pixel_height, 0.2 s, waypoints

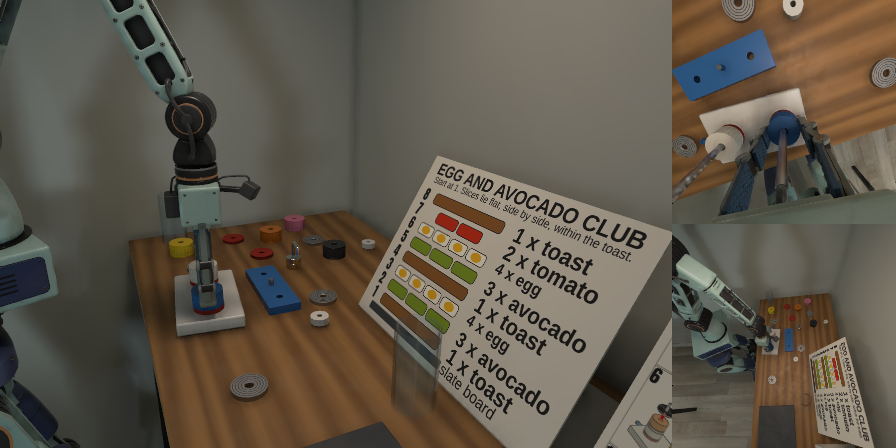R -214 384 760, -1 100 0, 30 0 -95, 50. Base. Camera 452, 0 34 94, 100 -1 0

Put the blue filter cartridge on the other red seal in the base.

R205285068499500500518 B500500500
